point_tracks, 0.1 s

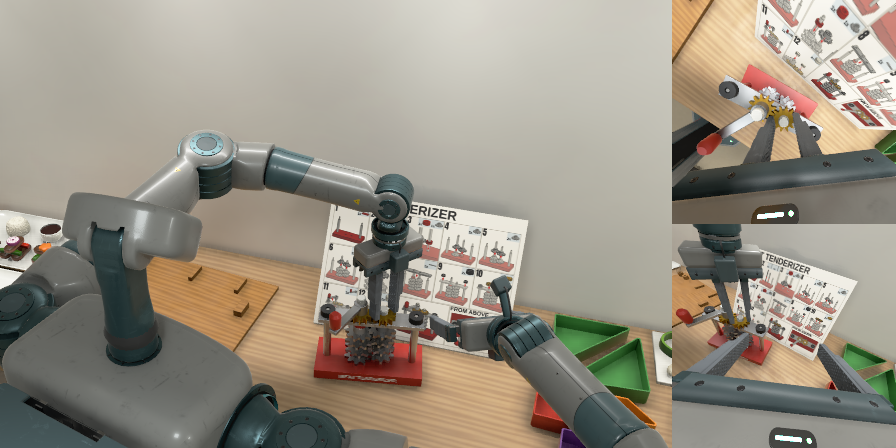R 246 174 1422, -15 -2 99, 99 -7 15, 128. L 95 167 1543, -2 82 56, 84 -29 45, 34. Base. Camera 1169, 2 -82 -57
0: (493.9, 328.7, 1.303)
1: (431.1, 322.2, 1.410)
2: (509.2, 314.7, 1.433)
10: (386.7, 259.1, 1.476)
11: (394.1, 303.1, 1.556)
12: (371.8, 312.3, 1.531)
base: (0.000, 0.000, 0.000)

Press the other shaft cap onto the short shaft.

0: (493.9, 328.8, 1.303)
1: (431.1, 322.3, 1.411)
2: (509.1, 314.8, 1.433)
10: (387.0, 252.5, 1.469)
11: (394.4, 297.0, 1.549)
12: (372.1, 306.1, 1.525)
